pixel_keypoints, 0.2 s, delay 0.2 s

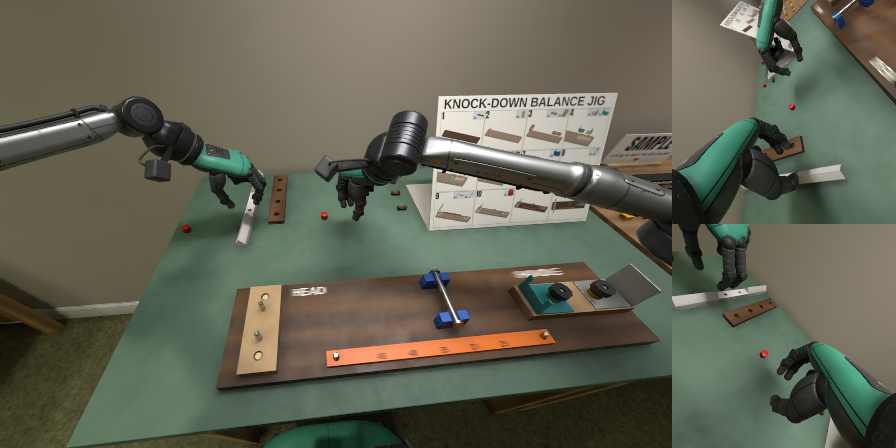R 34 -33 517, -1 70 71, -37 -67 65, 30, tips 15 24 124, 24 70 125, 7 69 125, -10 40 66, -21 39 59. L -205 -52 530, -5 62 78, -92 27 -28, 37, tips 15 -21 125, 23 -73 126, 7 -73 126, -10 -40 66, -21 -39 60. Base. Head -5 38. Camera 439, 1 -70 -71

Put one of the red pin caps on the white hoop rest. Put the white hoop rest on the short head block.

R495397594499478579491455581t500500500i500500500m500500500r500500500l500500500 L393390601395453600423449582t500500500i500500500m500500500r500500500l500500500 B500500500
